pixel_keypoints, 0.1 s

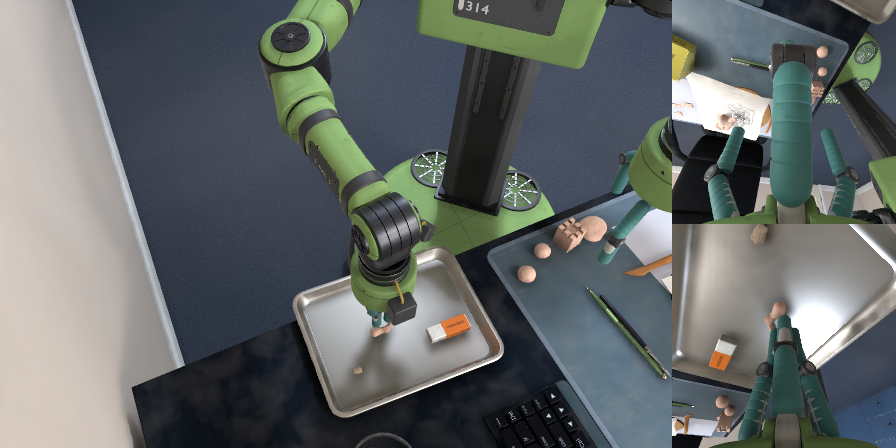R 64 130 887, 3 56 83, -99 -8 9, 7. L 337 8 694, 3 55 83, -93 -29 23, 102. Camera 841, -3 -55 -83

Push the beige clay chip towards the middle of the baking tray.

R547574489556637490534633491 L842408500
